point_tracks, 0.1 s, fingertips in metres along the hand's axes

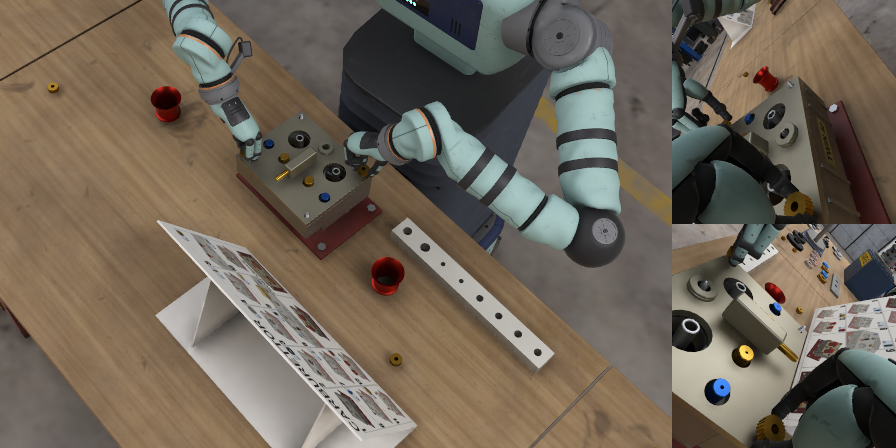R -151 -123 1475, -6 51 86, 57 72 -38, 12, tips 13 22 104, 13 55 106, 5 38 58. L 43 -93 1471, -6 51 86, 92 37 -15, 8, tips 13 -23 104, 13 -50 105, 5 -38 52. Base. Camera 2143, 6 -50 -86
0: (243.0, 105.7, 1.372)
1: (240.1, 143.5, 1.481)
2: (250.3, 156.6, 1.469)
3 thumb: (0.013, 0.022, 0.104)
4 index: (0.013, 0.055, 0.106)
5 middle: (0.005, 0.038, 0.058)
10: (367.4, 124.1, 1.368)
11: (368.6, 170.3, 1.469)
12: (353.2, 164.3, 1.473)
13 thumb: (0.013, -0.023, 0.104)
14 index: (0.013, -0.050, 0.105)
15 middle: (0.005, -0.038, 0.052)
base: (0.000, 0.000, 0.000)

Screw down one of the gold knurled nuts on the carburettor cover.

0: (242.9, 105.7, 1.372)
1: (240.2, 143.6, 1.481)
2: (250.2, 156.5, 1.469)
3 thumb: (0.003, 0.023, 0.104)
4 index: (0.022, 0.053, 0.106)
5 middle: (0.005, 0.037, 0.058)
10: (367.1, 124.0, 1.368)
11: (366.1, 169.4, 1.470)
12: (355.1, 165.1, 1.473)
13 thumb: (0.015, -0.034, 0.101)
14 index: (0.014, -0.041, 0.103)
